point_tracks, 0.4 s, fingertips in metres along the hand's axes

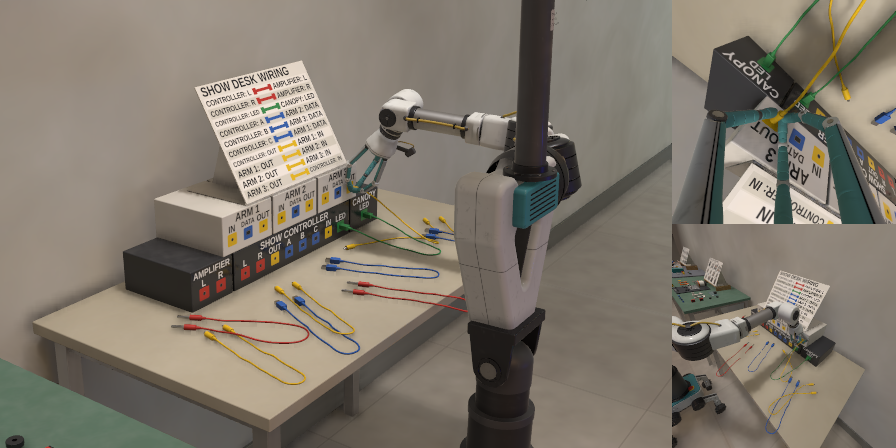R 52 -94 2550, -42 70 58, -42 42 -81, 5, tips 0 -17 197, -1 2 197, -7 2 200. Base. Camera 940, 1 -94 -35
0: (373.8, 155.5, 2.480)
1: (355.9, 186.4, 2.560)
2: (352.2, 189.9, 2.540)
3 thumb: (0.000, -0.017, 0.197)
4 index: (-0.001, 0.002, 0.197)
5 middle: (-0.007, 0.002, 0.200)
base: (0.000, 0.000, 0.000)

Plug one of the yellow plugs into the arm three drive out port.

0: (374.0, 156.2, 2.478)
1: (358.4, 184.2, 2.573)
2: (349.2, 193.3, 2.522)
3 thumb: (0.000, 0.008, 0.187)
4 index: (-0.033, -0.019, 0.177)
5 middle: (0.033, -0.019, 0.176)
base: (0.000, 0.000, 0.001)
